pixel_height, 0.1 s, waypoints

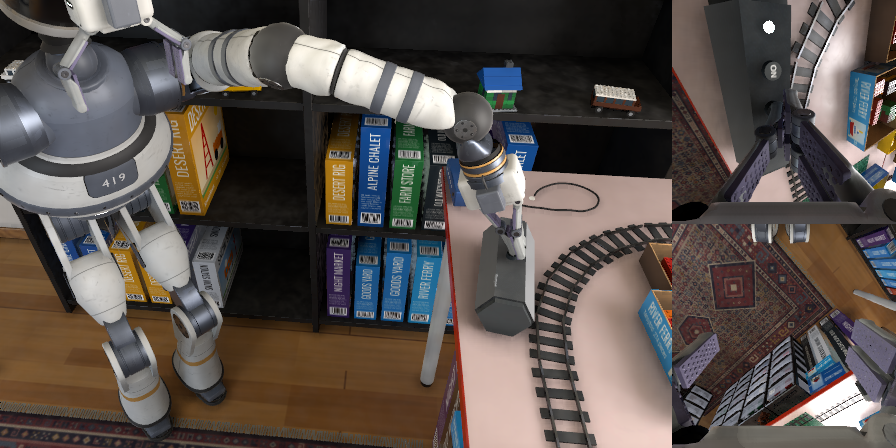R -258 326 628, 0 100 0, 77 0 64, 120. L 280 572 611, 45 88 -13, 85 -47 -24, 0. Camera 675, 0 66 75, 100 0 0

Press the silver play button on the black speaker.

L514244100500500500501
